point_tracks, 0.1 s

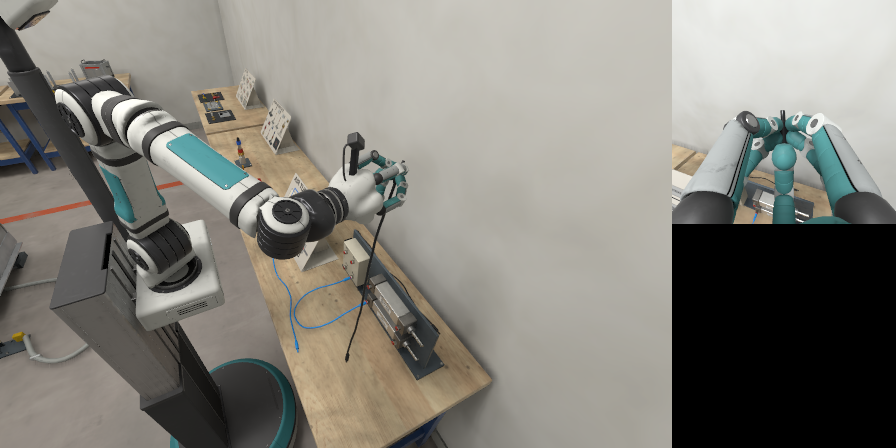R 111 -89 574, 74 -38 56, 35 92 17, 15, tips 0 -16 146, 16 -5 147, 8 6 142, 12 -17 93, -8 -4 141. Base. Camera 1090, 1 -76 -65
0: (348.4, 196.8, 0.507)
1: (390.9, 166.5, 0.571)
2: (396.9, 184.4, 0.577)
3: (0.000, -0.016, 0.146)
4: (0.016, -0.005, 0.147)
5: (0.008, 0.006, 0.142)
6: (0.012, -0.017, 0.093)
7: (-0.008, -0.004, 0.141)
base: (0.000, 0.000, 0.000)

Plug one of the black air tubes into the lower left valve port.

0: (348.3, 195.9, 0.509)
1: (392.0, 169.8, 0.574)
2: (395.4, 179.9, 0.577)
4: (0.015, -0.005, 0.147)
5: (-0.002, -0.002, 0.133)
7: (0.003, 0.002, 0.133)
